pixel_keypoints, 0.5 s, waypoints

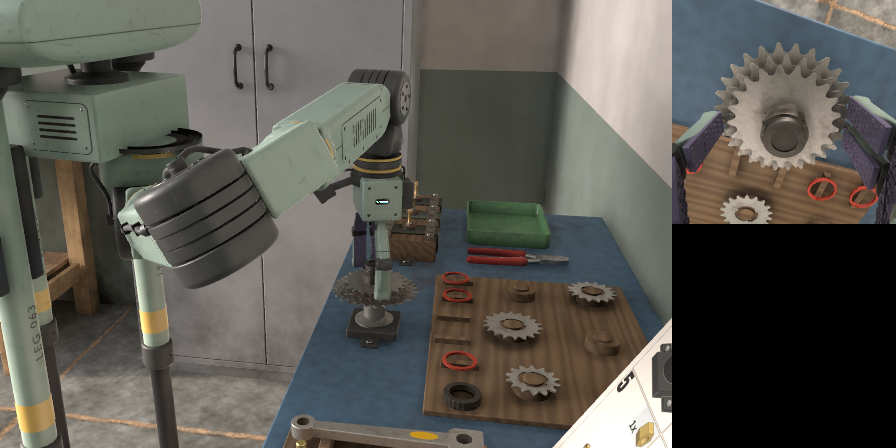R 54 71 942, 0 94 34, -12 -34 93, 98. Base. Camera 459, 0 -94 -34

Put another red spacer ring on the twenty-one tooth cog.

R546396485548540506540510468 B500500500
